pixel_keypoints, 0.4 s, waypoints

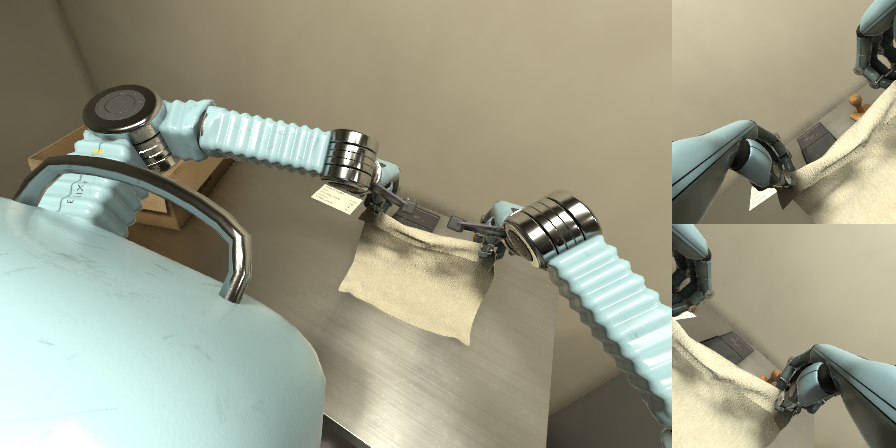R 275 47 591, -10 74 66, 44 -56 70, 0, tips 16 83 125, 25 97 127, 7 97 127, -11 93 123, -28 95 106. L 86 -31 649, -10 74 67, -45 56 -69, 0, tips 16 -82 125, 24 -97 127, 6 -98 126, -11 -96 122, -27 -99 107. Camera 1462, 9 -73 -68

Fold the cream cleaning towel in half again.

R666478574640551568641542566t501504499i500497499m499498499r500501500l500501500 L553419568539492563543484561t500499500i500501500m500500500l500500500
